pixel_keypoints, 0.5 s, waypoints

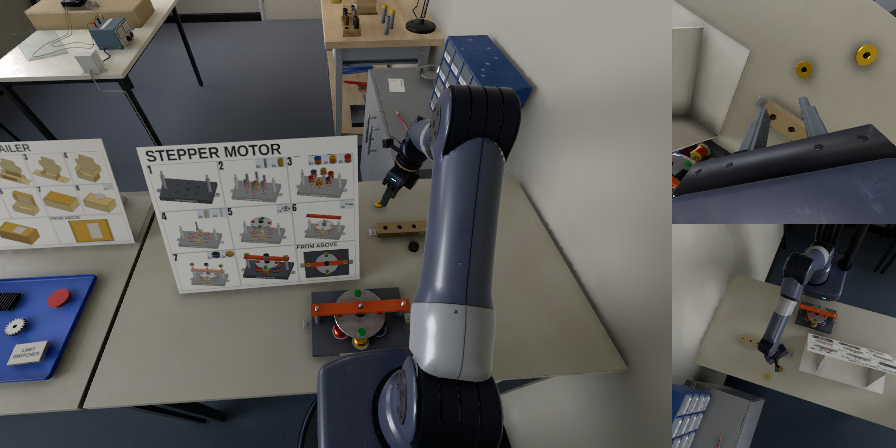R 154 -76 892, -25 62 74, 59 -51 62, 42. Base. Head -3 53. Camera 758, 0 -60 -80

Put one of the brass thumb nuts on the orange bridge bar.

R549414564538465570550449557 E500500
